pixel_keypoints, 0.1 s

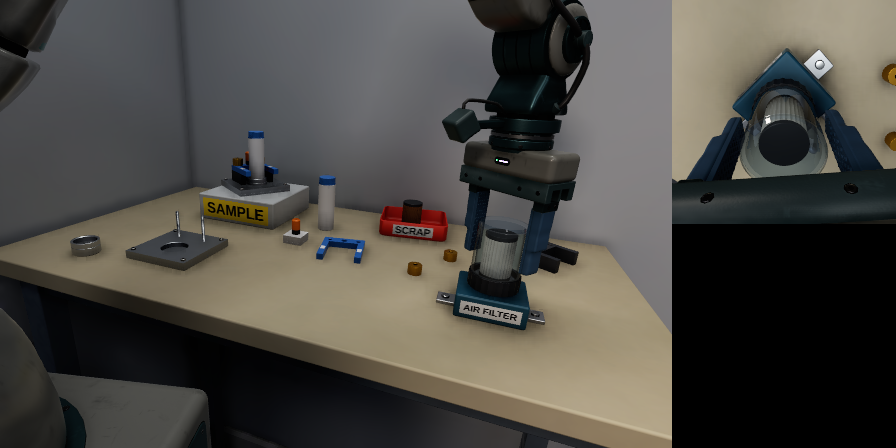R 192 31 468, -4 95 32, -50 -30 81, 67. Camera 1109, 4 -95 -32

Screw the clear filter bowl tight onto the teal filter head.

R681385500702552530625525473
